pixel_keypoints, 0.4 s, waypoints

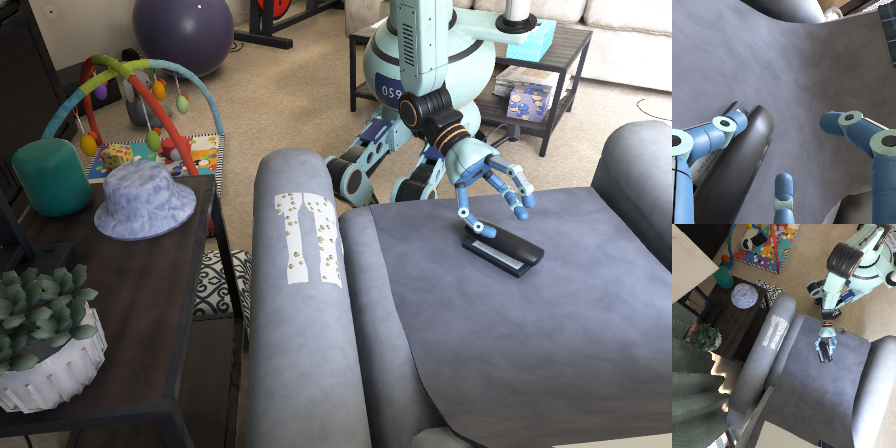R 290 -16 804, 51 79 -34, -61 6 -79, 72, tips 0 -45 147, 37 22 147, -38 22 147. Camera 1025, -3 -79 -61

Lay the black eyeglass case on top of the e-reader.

R623345476677426478657425471t500500500i501500500m499500500
